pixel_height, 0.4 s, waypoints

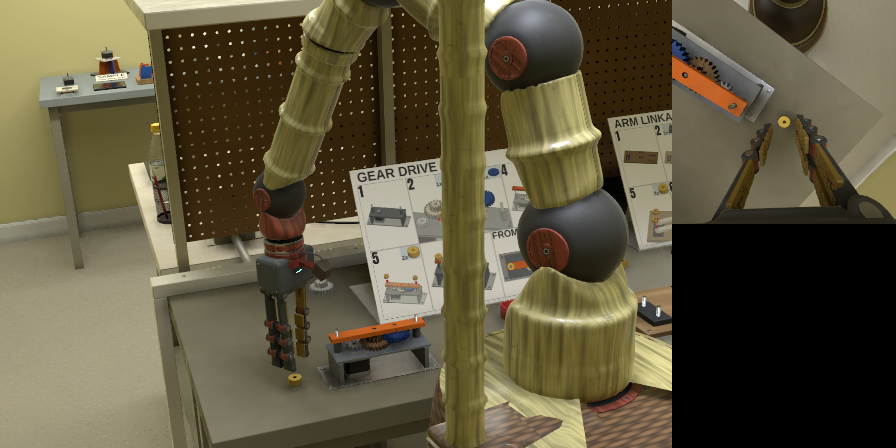R -110 719 1326, 0 100 -1, -60 0 -80, 36. Base. Camera 783, -2 35 94, 100 5 0

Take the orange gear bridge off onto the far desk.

R300314126500594499500 B500500500
